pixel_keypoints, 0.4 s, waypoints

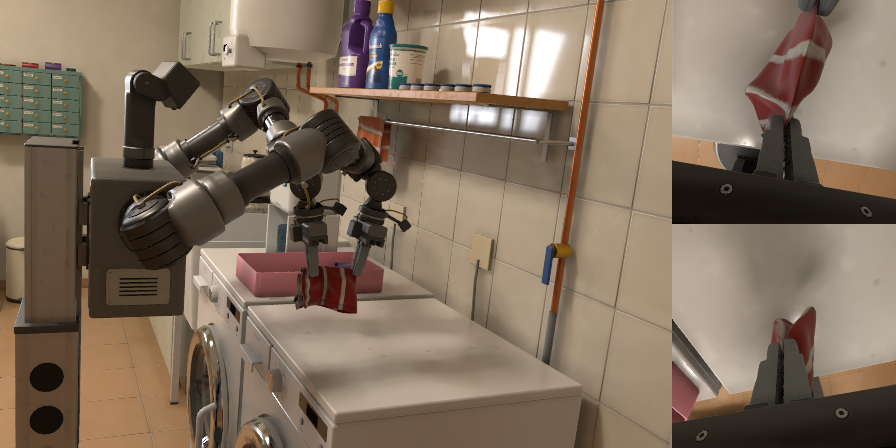R 49 110 1563, -26 96 11, 34 20 -92, 3. L -53 107 1524, 6 97 23, 35 20 -92, 4. Base. Camera 1375, 8 -98 -18

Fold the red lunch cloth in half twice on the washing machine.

R533495500518566498520568502 L473493500478571498475565502 B500500500
